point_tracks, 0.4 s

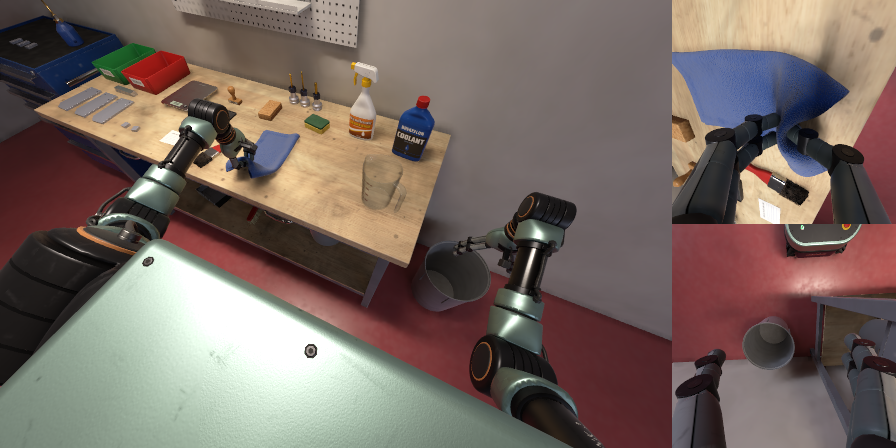R 425 102 678, 0 53 85, -90 -36 23, 126, tips 0 -75 146, 12 74 147, -12 74 147. L -309 -222 815, 2 19 98, -35 92 -17, 5, tips 0 10 143, 12 -12 145, -12 -12 146. Camera 1549, 0 -53 -85
0: (508.5, 238.4, 0.576)
1: (509.8, 268.5, 0.661)
2: (456.6, 248.5, 0.695)
3: (0.000, -0.075, 0.146)
4: (0.012, 0.074, 0.147)
5: (-0.012, 0.074, 0.147)
10: (229.9, 140.2, 0.697)
11: (244.3, 162.1, 0.812)
12: (247.4, 155.7, 0.817)
13: (0.000, 0.010, 0.143)
14: (0.012, -0.012, 0.145)
15: (-0.012, -0.012, 0.146)

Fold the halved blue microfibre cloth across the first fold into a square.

0: (508.4, 238.3, 0.577)
1: (509.6, 268.4, 0.662)
2: (456.6, 248.3, 0.696)
10: (239.8, 123.1, 0.700)
11: (251.6, 142.2, 0.819)
12: (253.9, 137.0, 0.820)
13: (0.000, 0.005, 0.141)
14: (0.012, -0.006, 0.143)
15: (-0.012, -0.005, 0.144)
